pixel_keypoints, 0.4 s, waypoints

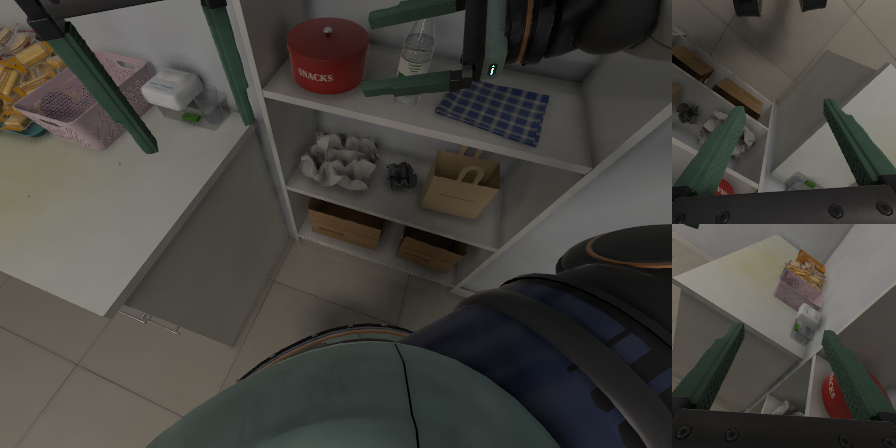R 49 -210 341, -93 -6 37, 10 -99 9, 80. L -129 -93 258, 0 51 86, -91 36 -21, 80. Head -25 59. Camera 1285, 0 -51 -86

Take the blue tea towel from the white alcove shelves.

R660218639556228651597187703 L268112500
